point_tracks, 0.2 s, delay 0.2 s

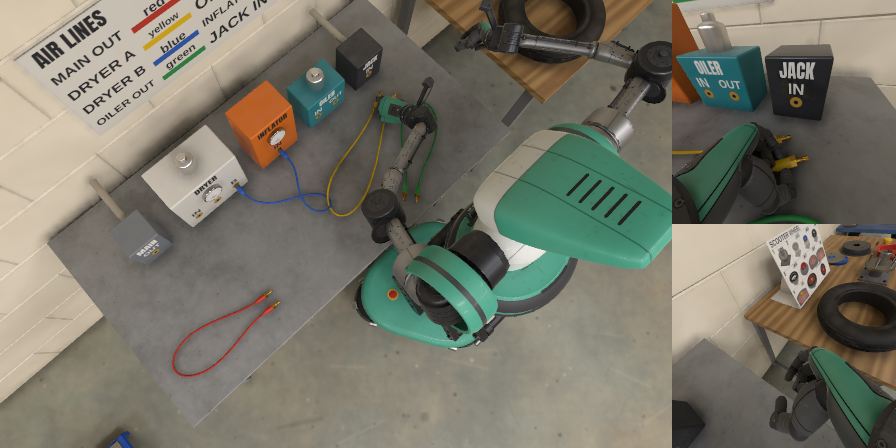R 364 -540 1365, -64 9 77, 49 -72 49, 13, tips 18 27 106, 17 67 107, 7 44 74, -10 40 66, -22 39 59. L 181 -393 1491, 13 -29 95, 97 25 -5, 5, tips 18 -33 107, 18 -61 108, 6 -43 74, -10 -40 66, -21 -39 59. Base. Camera 1347, 1 -24 -97
0: (493.4, 24.5, 1.273)
1: (455.1, 44.6, 1.357)
2: (459.1, 38.8, 1.373)
3: (0.018, 0.027, 0.106)
4: (0.017, 0.067, 0.107)
5: (0.007, 0.044, 0.074)
6: (-0.010, 0.040, 0.066)
7: (-0.022, 0.039, 0.059)
10: (390.2, 103.8, 1.377)
11: (394.4, 103.1, 1.490)
12: (387.0, 101.3, 1.491)
13: (0.018, -0.033, 0.107)
14: (0.018, -0.061, 0.108)
15: (0.006, -0.043, 0.074)
16: (-0.010, -0.040, 0.066)
17: (-0.021, -0.039, 0.059)
base: (0.000, 0.000, 0.000)

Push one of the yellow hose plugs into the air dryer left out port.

0: (493.4, 24.5, 1.273)
1: (455.1, 44.6, 1.357)
2: (459.1, 38.7, 1.373)
4: (0.017, 0.067, 0.108)
5: (0.007, 0.044, 0.075)
7: (-0.021, 0.040, 0.058)
10: (390.0, 104.1, 1.378)
11: (393.5, 103.1, 1.491)
12: (387.5, 101.6, 1.492)
13: (0.019, -0.045, 0.100)
14: (0.021, -0.046, 0.100)
15: (0.006, -0.043, 0.072)
16: (-0.010, -0.040, 0.064)
17: (-0.021, -0.039, 0.057)
